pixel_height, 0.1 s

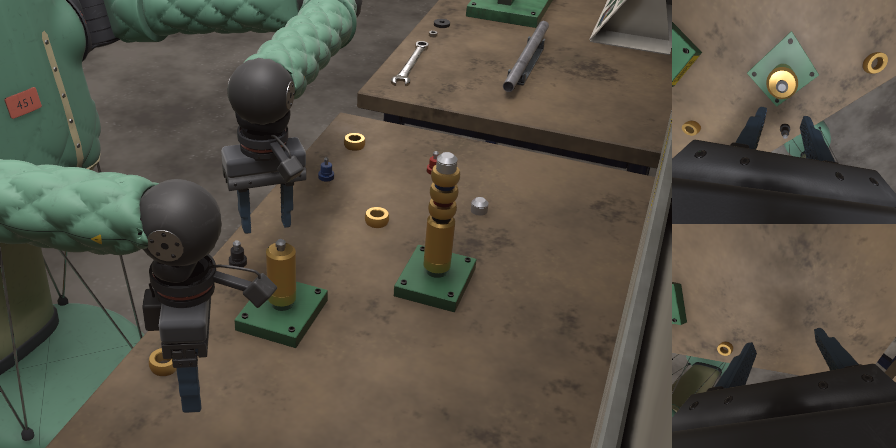R -151 742 772, 0 100 0, 7 0 -100, 82. L -90 763 1112, 0 100 0, -96 0 -28, 48. Camera 914, 1 57 82, 100 -2 0

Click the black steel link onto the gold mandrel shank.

R192373172499500500500 L252222116500493500497
